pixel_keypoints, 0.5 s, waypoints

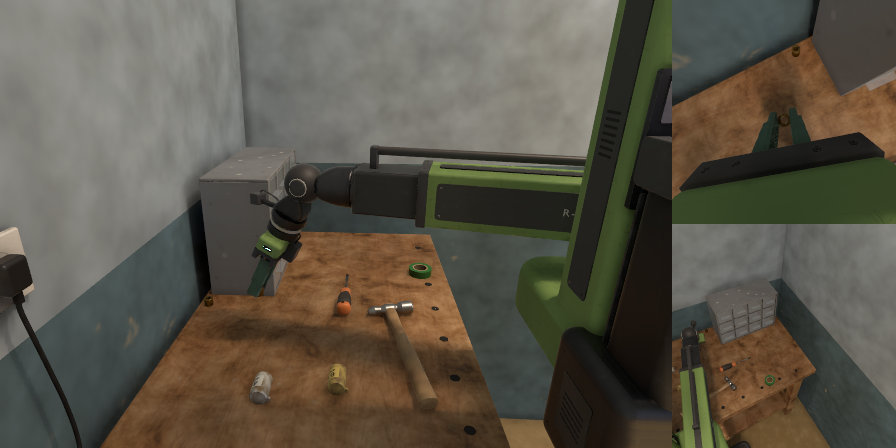R -164 131 893, -41 80 43, 29 -33 90, 20. Camera 1418, 0 -94 -35

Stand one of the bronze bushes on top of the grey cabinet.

R438430446415509459420504440
